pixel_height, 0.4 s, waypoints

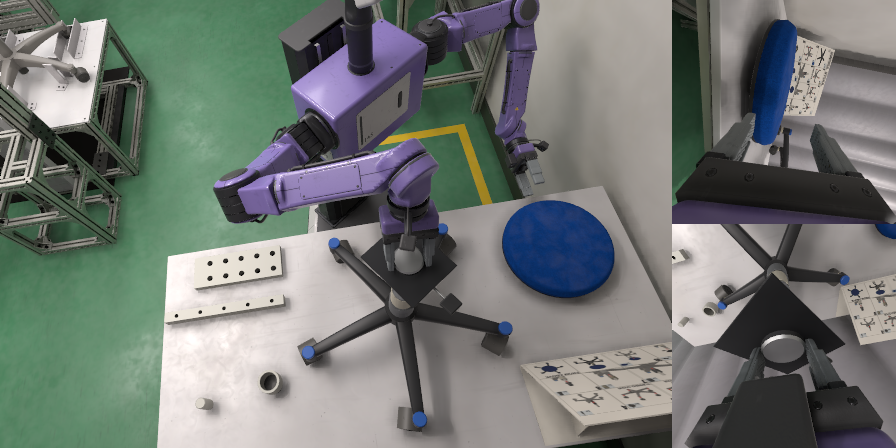R 67 742 293, 4 93 -35, 100 0 10, 59. L 491 1131 668, 17 12 -98, 2 -99 -12, 78. Base. Camera 1211, -8 89 45, 100 9 0

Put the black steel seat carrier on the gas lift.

R408261453500500500490 L532185081500500500500 B500500500
